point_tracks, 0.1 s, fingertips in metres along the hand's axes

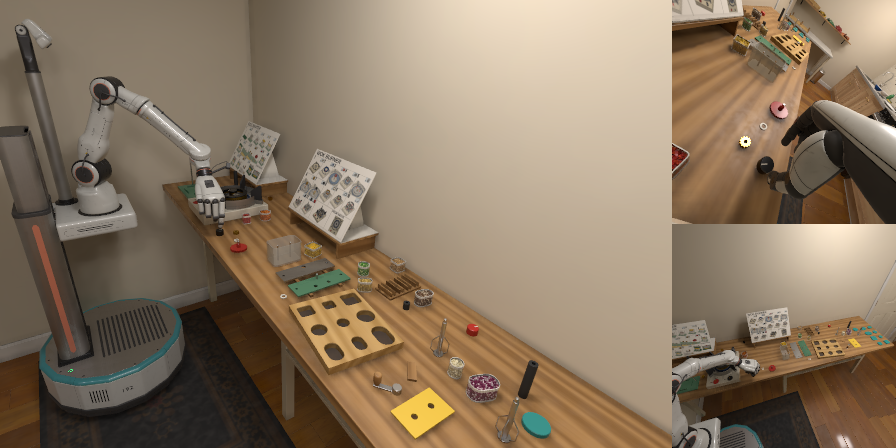R -509 -13 1613, -5 91 41, 50 38 -78, 35, tips 21 28 177, 22 105 178, 9 62 105, -14 57 93, -31 56 85. Base. Camera 748, 5 -91 -41
0: (214.6, 193.6, 1.563)
1: (215.1, 217.5, 1.634)
2: (218.4, 222.3, 1.592)
3 thumb: (0.021, 0.028, 0.177)
4 index: (0.022, 0.105, 0.178)
5 middle: (0.009, 0.062, 0.105)
6 ring: (-0.014, 0.057, 0.093)
7 little: (-0.031, 0.056, 0.085)
base: (0.000, 0.000, 0.000)

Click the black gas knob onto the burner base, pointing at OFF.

0: (214.7, 194.4, 1.566)
1: (215.3, 218.3, 1.636)
2: (218.5, 223.1, 1.594)
3 thumb: (0.021, 0.027, 0.177)
4 index: (0.021, 0.105, 0.178)
5 middle: (0.008, 0.062, 0.105)
7 little: (-0.030, 0.056, 0.085)
